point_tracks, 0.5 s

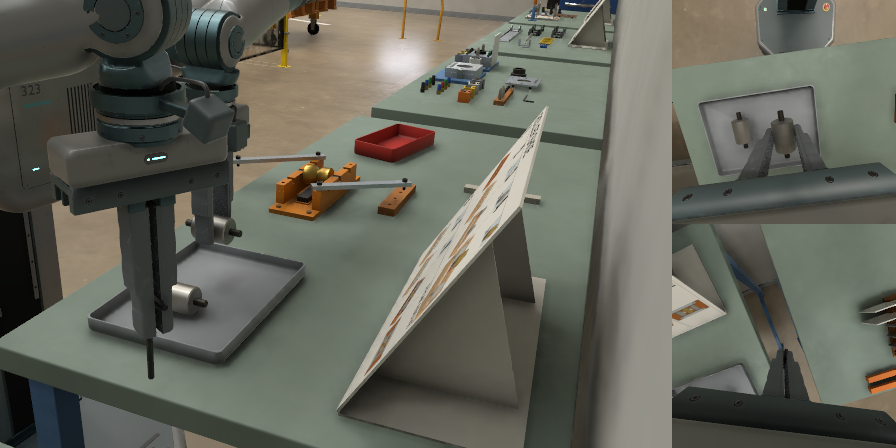R -159 81 585, -5 92 40, -77 22 -61, 4. L -171 6 942, -5 91 40, 35 -36 86, 38. Base. Camera 467, 5 -92 -39
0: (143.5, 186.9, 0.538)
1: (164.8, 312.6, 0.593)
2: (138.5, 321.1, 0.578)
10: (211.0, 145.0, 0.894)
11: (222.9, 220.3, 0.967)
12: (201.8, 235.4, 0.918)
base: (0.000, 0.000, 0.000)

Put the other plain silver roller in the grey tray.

0: (144.0, 185.9, 0.538)
1: (162.9, 312.4, 0.592)
2: (141.4, 319.4, 0.580)
10: (199.0, 175.6, 0.879)
11: (205.2, 255.5, 0.935)
12: (197.6, 261.4, 0.918)
base: (0.000, 0.000, -0.001)
